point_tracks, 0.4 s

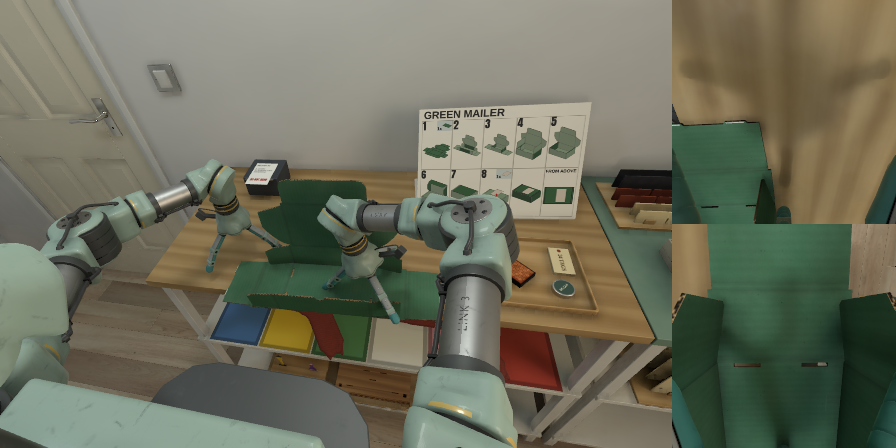R 95 156 828, 36 72 60, -61 67 -44, 142, tips 0 -109 127, 105 60 118, -106 60 117. L -257 66 962, 9 71 69, -30 -65 70, 142, tips 0 108 128, 94 -54 130, -95 -55 129. Base. Camera 1506, -11 -72 -69
0: (358.7, 254.7, 0.756)
1: (392.4, 263.5, 0.863)
2: (354.9, 313.9, 0.793)
3: (0.000, -0.109, 0.127)
4: (0.105, 0.060, 0.118)
5: (-0.106, 0.060, 0.117)
10: (230.4, 215.5, 0.879)
11: (240.0, 227.8, 1.019)
12: (246.8, 268.1, 0.905)
13: (0.000, 0.108, 0.128)
14: (0.094, -0.054, 0.130)
15: (-0.095, -0.055, 0.129)
base: (0.000, 0.000, 0.000)

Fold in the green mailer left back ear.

0: (358.1, 260.6, 0.768)
1: (393.9, 268.1, 0.870)
2: (357.4, 319.2, 0.803)
4: (0.106, 0.062, 0.111)
5: (-0.103, 0.059, 0.117)
10: (233.1, 237.9, 0.821)
11: (235.5, 248.7, 0.957)
12: (253.0, 292.0, 0.853)
13: (0.000, 0.109, 0.127)
14: (0.095, -0.056, 0.128)
15: (-0.096, -0.055, 0.128)
